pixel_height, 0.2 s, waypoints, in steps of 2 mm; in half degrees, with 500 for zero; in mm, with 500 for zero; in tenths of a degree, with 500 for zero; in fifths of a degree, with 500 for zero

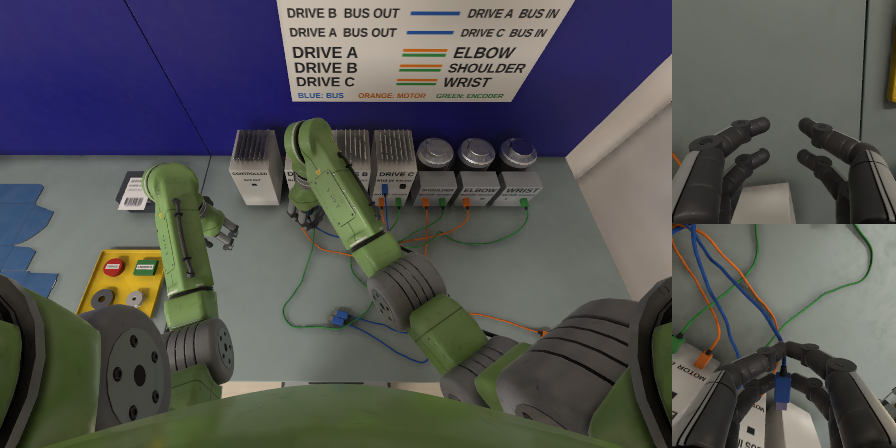R -66 653 363, -8 99 -7, -76 -11 -64, 0, tips 18 -2 146, 18 6 147, -18 11 146, -18 -15 146. L -304 697 326, 1 100 2, -98 0 18, 28, tips 19 22 146, 18 -22 146, -18 -23 147, -18 22 146. Base. Head 0 62. Camera 1646, 0 88 47, 100 0 0

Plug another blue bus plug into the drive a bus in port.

R305217495504531496500t500531477i500456464m500457469r500545468 L219238475500500500501i500500501m500500500r500501500
